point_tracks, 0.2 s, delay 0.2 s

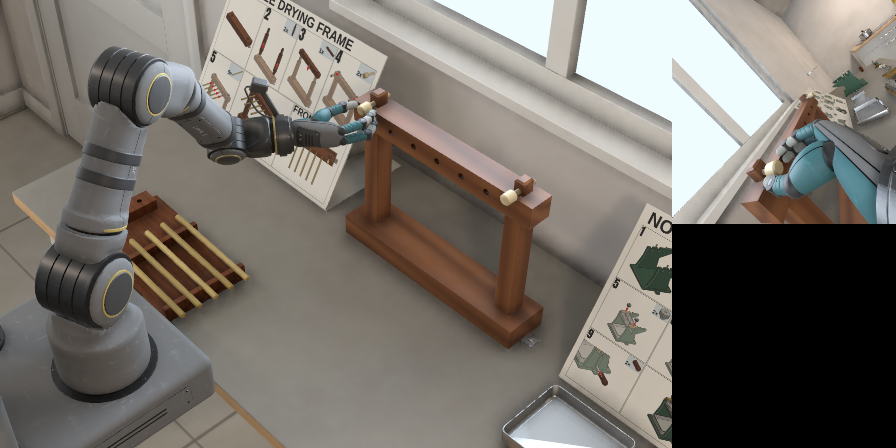R 39 -177 1689, 73 -47 50, 68 48 -55, 29, tips 12 18 105, 17 60 106, 4 60 105. Base. Camera 1280, -2 -74 -67
0: (303.3, 143.5, 1.630)
1: (349.2, 104.0, 1.703)
2: (371.0, 117.1, 1.676)
3: (0.012, 0.018, 0.105)
4: (0.017, 0.060, 0.106)
5: (0.004, 0.060, 0.105)
base: (0.000, 0.000, 0.000)

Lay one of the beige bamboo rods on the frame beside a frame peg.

0: (291.7, 150.4, 1.617)
1: (338.5, 110.3, 1.690)
2: (360.2, 123.6, 1.663)
